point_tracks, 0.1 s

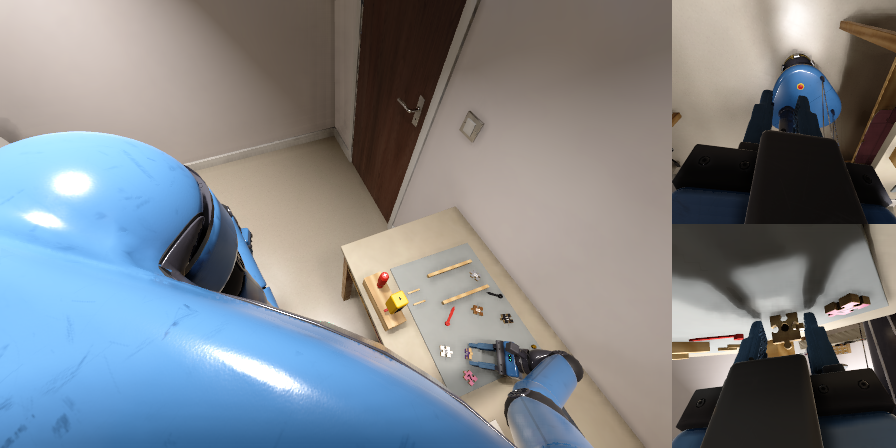R 460 436 805, -69 23 69, -24 83 -51, 44. L -306 99 810, 0 52 85, 99 -13 8, 26. Base. Camera 948, 0 -52 -85
0: (516.6, 359.7, 0.722)
1: (472.7, 343.5, 0.822)
2: (473.7, 364.6, 0.789)
10: (230.4, 235.6, 0.707)
11: (250.6, 251.7, 0.811)
12: (236.7, 253.6, 0.808)
base: (0.000, 0.000, 0.000)

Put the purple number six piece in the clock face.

0: (516.6, 359.7, 0.722)
1: (472.8, 343.5, 0.822)
2: (473.7, 364.6, 0.789)
10: (230.3, 235.6, 0.707)
11: (250.6, 251.7, 0.811)
12: (236.6, 253.6, 0.808)
